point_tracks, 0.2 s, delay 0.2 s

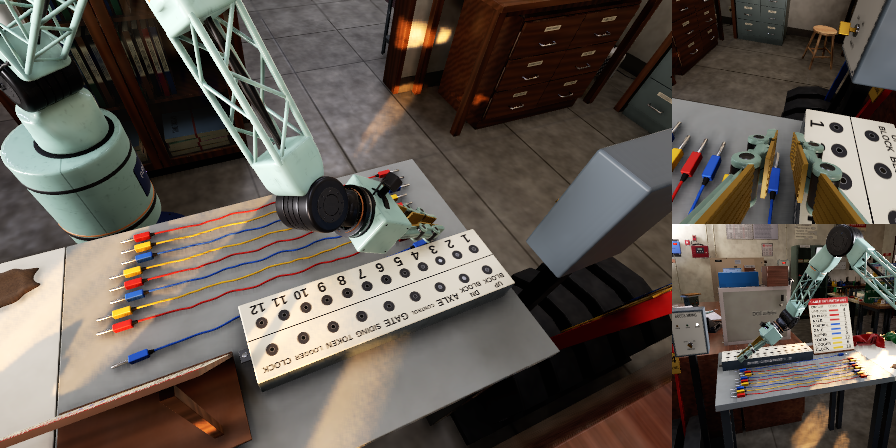R 204 4 789, 71 10 69, 42 73 -54, 19. Base. Camera 700, 5 -62 -79
0: (395.5, 218.7, 0.706)
1: (423.2, 218.4, 0.800)
2: (433.3, 231.3, 0.779)
base: (0.000, 0.000, 0.000)

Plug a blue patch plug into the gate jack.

0: (382.3, 221.2, 0.725)
1: (414.8, 225.2, 0.812)
2: (421.9, 235.6, 0.792)
